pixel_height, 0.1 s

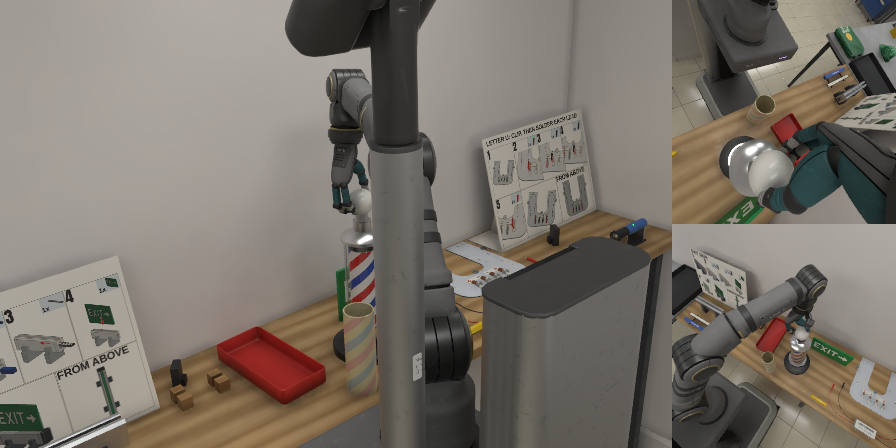R 14 496 1303, 30 88 38, -53 48 -70, 41, tips 12 11 105, 19 66 105, 3 65 105. Base. Camera 831, -2 39 92, 100 6 0

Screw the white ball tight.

R355198335500572500485t505542484i498470491m501485496
